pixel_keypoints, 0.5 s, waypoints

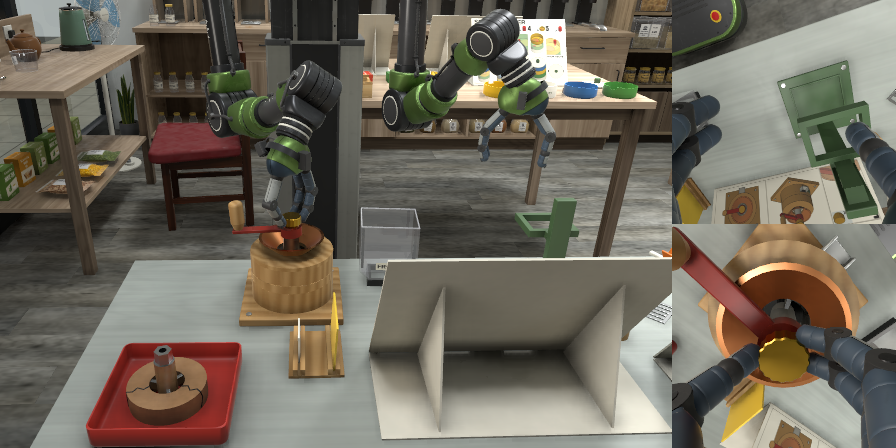R -84 -14 1055, -1 90 44, 62 -34 71, 25, tips 0 -23 144, 12 17 146, -12 21 146. L 350 -134 1129, -2 90 43, 94 17 -30, 92, tips 0 55 146, 12 -54 147, -12 -54 147. Base. Camera 1356, 1 -90 -43

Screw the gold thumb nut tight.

R453394498448490504461483492t500527488i500480491m500476490 L685307500707403499646392501t500500500i500500500m500500500 B500500500
